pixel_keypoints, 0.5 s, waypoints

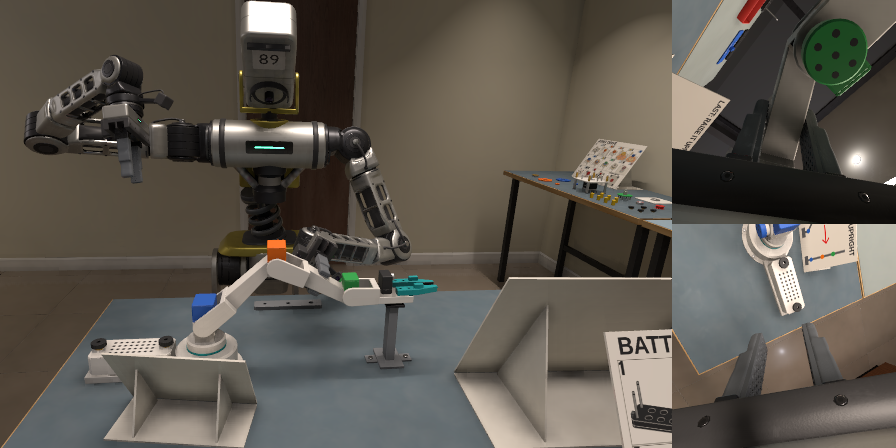R -398 -97 875, 15 98 -14, 5 -14 -99, 35. L -33 106 833, 14 29 -95, 51 -84 -18, 30. Base. Camera 513, 4 -96 -28

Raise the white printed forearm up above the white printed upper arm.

R291338501302430500291419501 L474524488480548489478564484
